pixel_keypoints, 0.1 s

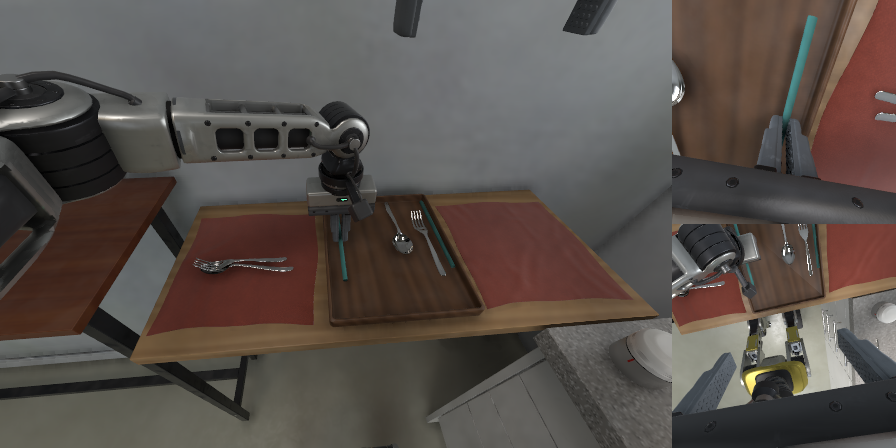R 104 -134 156, 0 71 71, 100 -6 6, 110. L 8 20 488, 0 71 71, -100 6 -6, 6. Base. Head -5 45. Camera 396, 0 -71 -71

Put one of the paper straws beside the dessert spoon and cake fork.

L503420456497501464508500464 B500500500
